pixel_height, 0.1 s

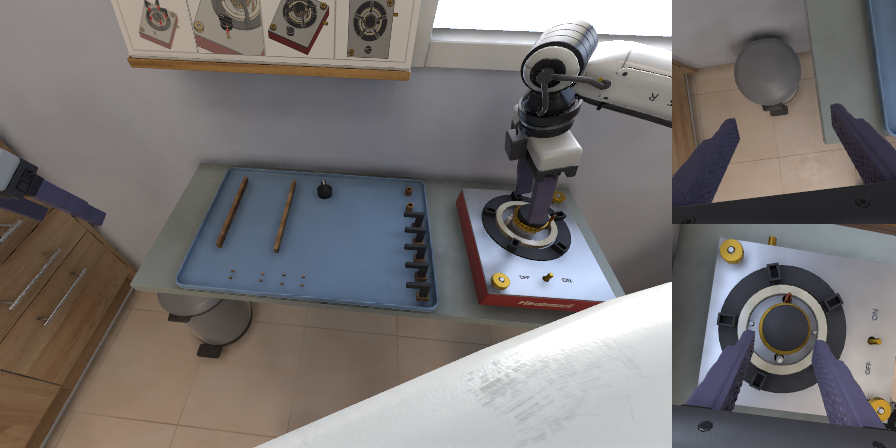R 349 397 362, 34 94 -3, -8 0 -100, 59. L -447 377 316, 3 95 31, 99 0 -10, 93. Base. Head -20 52. Camera 521, 0 79 62, 100 0 0

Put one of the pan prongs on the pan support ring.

R520202121500500504495 L065213144 B500500500 E500500
